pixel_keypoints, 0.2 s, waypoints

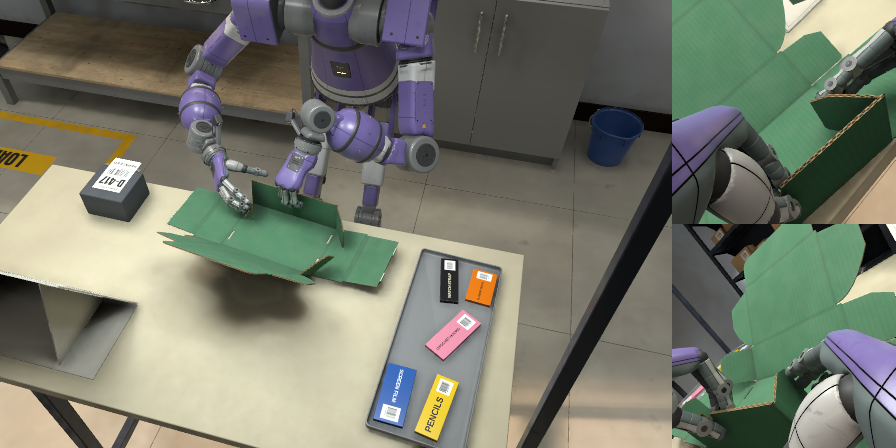R -202 -91 1522, 91 40 3, -27 67 -69, 96, tips 15 -13 123, 21 107 124, 4 106 126, -13 107 121. L -109 -61 1489, 2 65 76, 56 -64 52, 0, tips 16 -40 123, 20 -53 125, 5 -51 124, -12 -48 121. Base. Camera 1916, -2 -67 -74

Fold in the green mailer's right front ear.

R378416500429424500414467500t500500500i500500500m500500500r500500500 L451410501458459501453466501t501471485i500520490m500506497r501503498
